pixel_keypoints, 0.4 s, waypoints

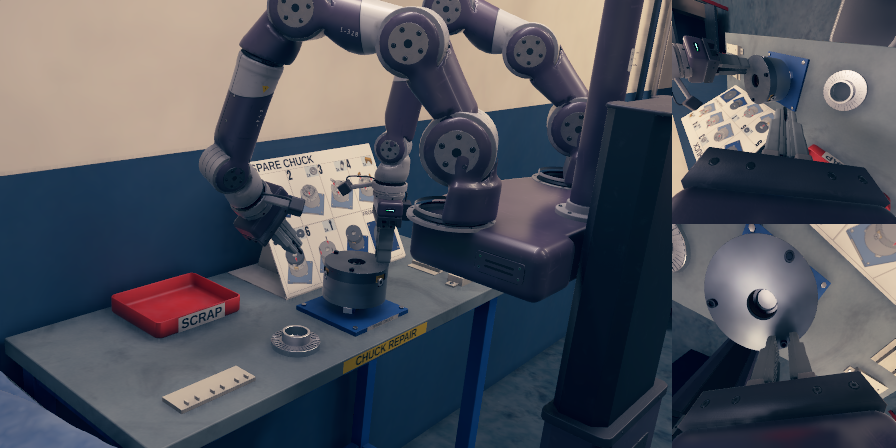R 96 62 1454, -7 95 30, -4 -31 95, 17. L -80 35 1274, 42 54 73, -52 80 -30, 4. Base. Camera 616, 7 -95 -30

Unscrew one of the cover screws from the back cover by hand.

R551460500546546506545542495 L421471500452534500457521499
